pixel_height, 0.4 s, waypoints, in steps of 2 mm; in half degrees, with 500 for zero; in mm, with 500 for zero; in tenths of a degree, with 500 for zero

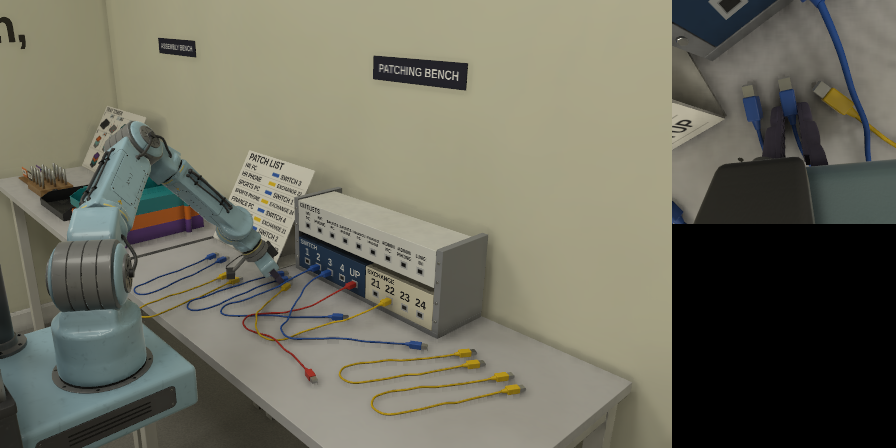R -156 681 1499, 52 83 21, 37 0 -93, 14. Base. Camera 1446, 0 33 94, 100 0 0

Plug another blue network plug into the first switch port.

R277264399500496500494 B500500500
